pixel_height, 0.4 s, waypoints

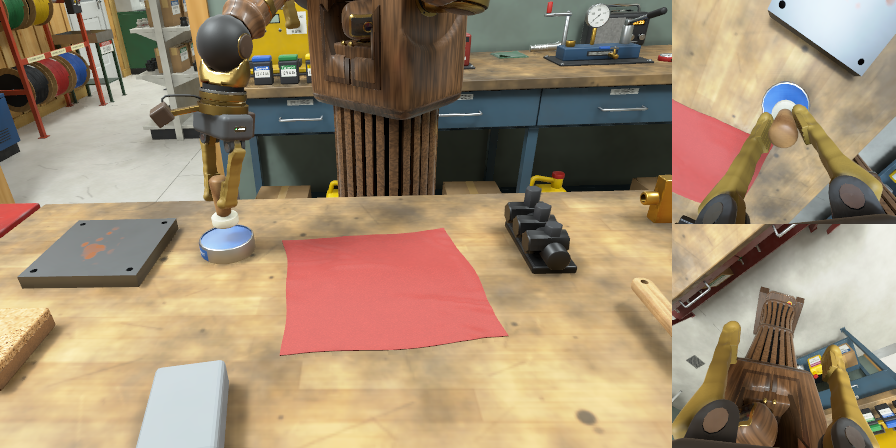R -125 86 1017, 0 100 0, -68 0 73, 100. L -183 287 643, -15 98 -14, -70 0 72, 22. Camera 382, -2 47 88, 100 4 0

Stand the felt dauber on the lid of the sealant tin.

R273020296500500500500 L222205077500500500478
